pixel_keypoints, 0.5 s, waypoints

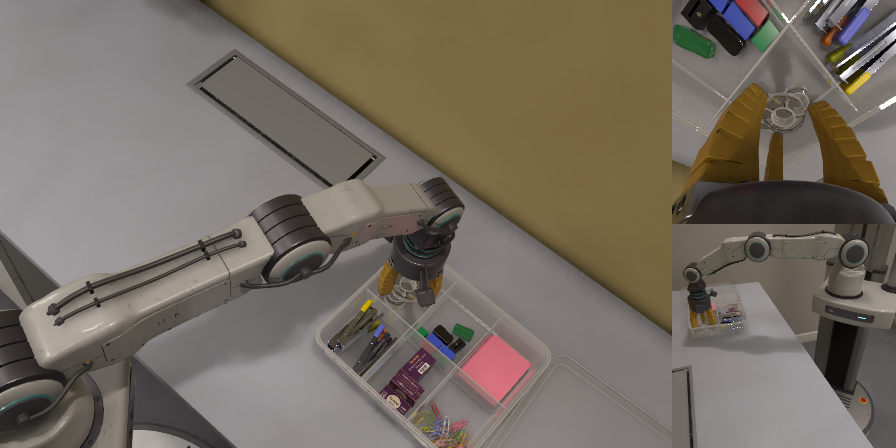R 120 102 1316, -9 52 85, -95 21 -22, 57. Camera 1193, 8 -52 -85

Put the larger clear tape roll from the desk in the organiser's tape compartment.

R586519473593567475552581475
